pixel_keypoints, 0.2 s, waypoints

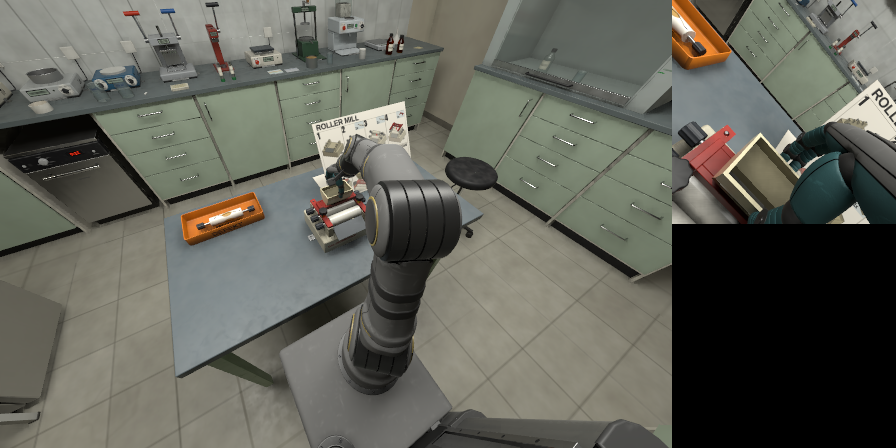R -1 -112 720, 3 64 77, -50 -66 57, 49, tips 13 8 105, 18 69 105, 3 69 105. Base. Head -29 50. Camera 643, 0 -65 -76

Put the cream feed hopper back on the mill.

R497399502505458498493437505t500498500i500503500m500502500 B500500500 E500500
